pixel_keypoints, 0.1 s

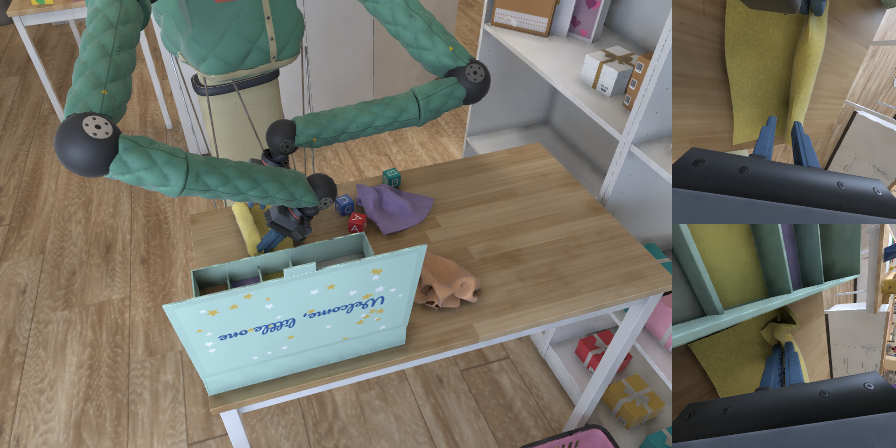R -181 59 1315, -67 65 35, -69 -39 -61, 5. L -209 -56 1398, -39 75 54, -88 -13 -46, 22. Base. Camera 962, -4 -73 -68

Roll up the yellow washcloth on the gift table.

R458487500430537498424532502 L426408490410463497428465496 B500500500
